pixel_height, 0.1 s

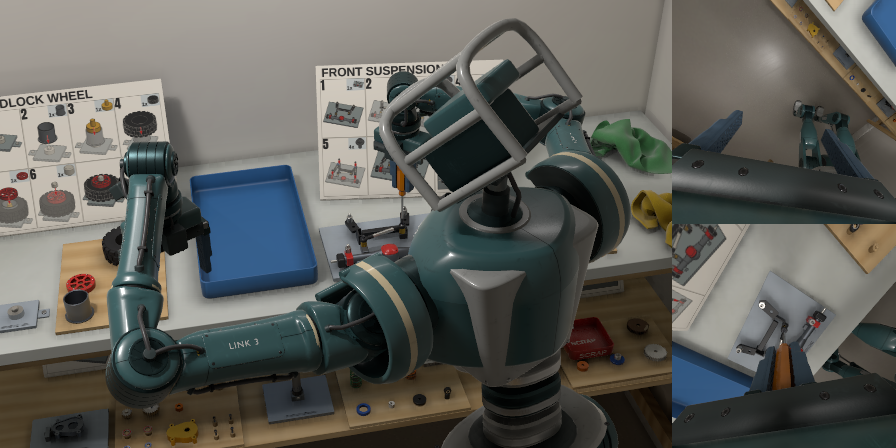R 99 1057 1624, 0 100 0, 81 0 -58, 20. L -283 905 1139, 0 100 0, 79 0 62, 110. Base. Camera 1213, -2 58 81, 100 3 0

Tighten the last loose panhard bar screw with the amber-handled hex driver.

R402183154500557500495 L170278308 B500500500
